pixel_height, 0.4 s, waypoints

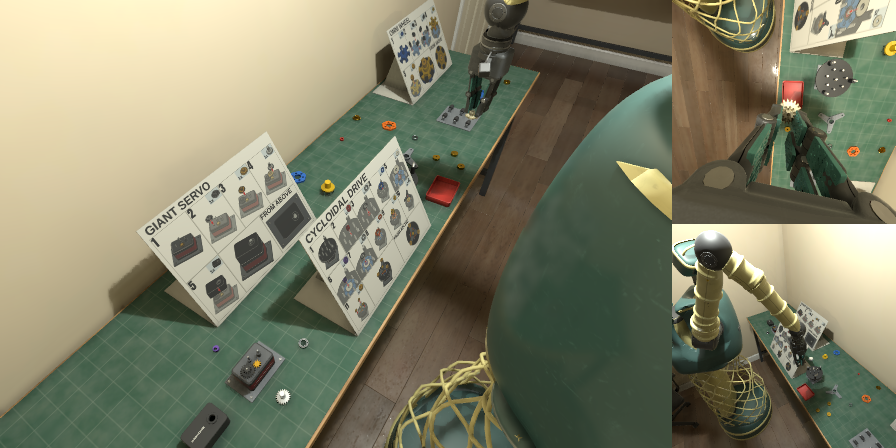R 356 544 895, 1 100 0, -72 0 70, 16. Base. Camera 880, 0 74 67, 100 1 0

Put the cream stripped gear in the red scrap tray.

R477104336500500500484 B543500500
